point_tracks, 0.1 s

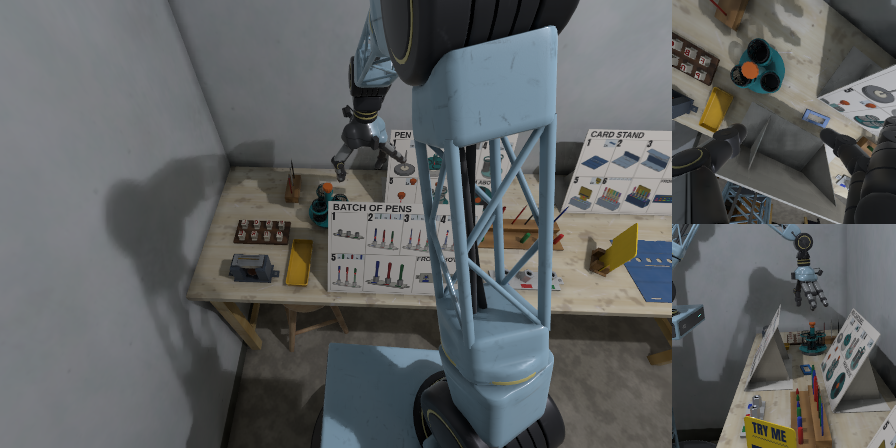R 72 -162 890, 0 59 81, 90 -35 25, 100, tips 0 -63 175, 30 125 157, 0 60 178, -30 124 157. Camera 897, 0 -59 -81
0: (362.5, 134.3, 0.793)
1: (341.2, 174.3, 0.875)
2: (377.1, 161.9, 0.905)
3: (0.000, -0.063, 0.175)
4: (0.030, 0.125, 0.157)
5: (0.000, 0.060, 0.178)
6: (-0.030, 0.124, 0.157)

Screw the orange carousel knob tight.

done
